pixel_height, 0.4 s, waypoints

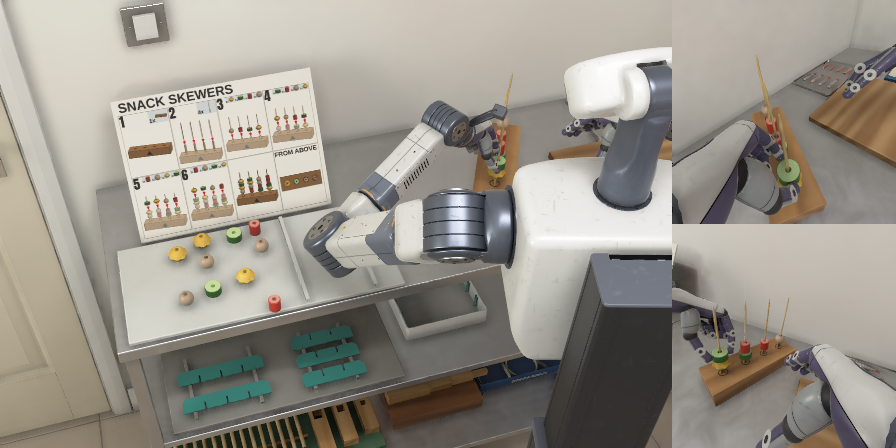R 497 1108 1365, -48 88 -2, -30 -14 94, 96, tips 15 -12 123, 21 106 124, 4 106 125, -13 107 122, -28 104 102. L 328 1148 1382, 49 87 -10, -21 0 -98, 17, tips 15 -25 124, 15 -69 126, 6 -45 64, -10 -42 57, -22 -41 52. Base. Camera 1261, -1 69 72, 100 1 0

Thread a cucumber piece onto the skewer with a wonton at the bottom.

L496160113500500500510t500507500i500493500m500501504r500502503l500502502 B500500500
